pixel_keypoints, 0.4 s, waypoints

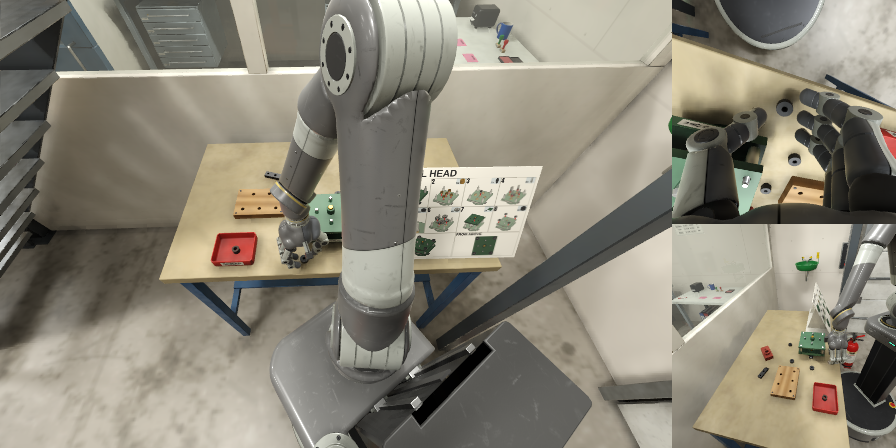R -100 90 836, -1 58 81, -96 23 -18, 39, tips 0 -35 176, 30 28 178, 0 28 178, -30 28 178. Base. Head -36 55. Camera 795, 0 -57 -82

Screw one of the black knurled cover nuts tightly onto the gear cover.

R463511505475540504460545506t500506499i500498500m500498500r500498500 B500500500
